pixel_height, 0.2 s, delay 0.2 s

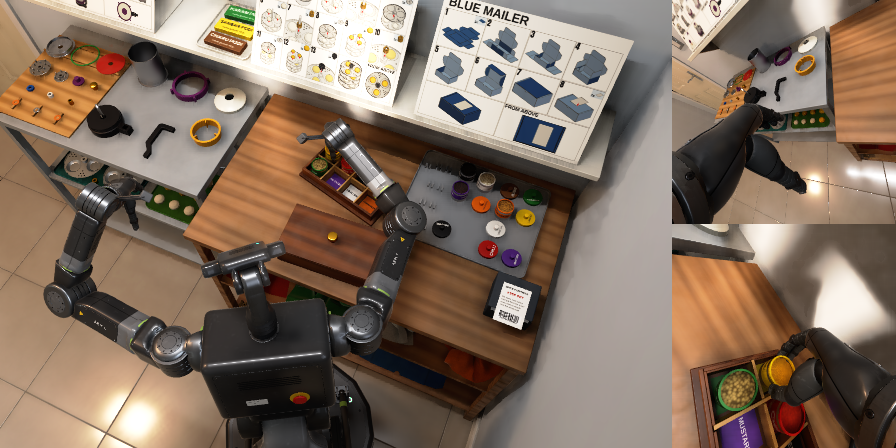R -50 1405 1066, 0 100 0, -8 0 100, 43, tips 16 16 124, 24 74 126, 6 75 125, -10 43 56, -22 42 51. L -565 1243 761, 0 100 0, 11 0 -99, 96, tips 15 12 123, 21 -106 124, 4 -106 125, -13 -107 122, -28 -104 102. Base. Camera 1471, -2 87 49, 100 3 0

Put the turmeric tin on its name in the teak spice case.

R332150053500500500486t500515497i499493499m500493498r500500500l501499501 L136206228500500500500 B500500500
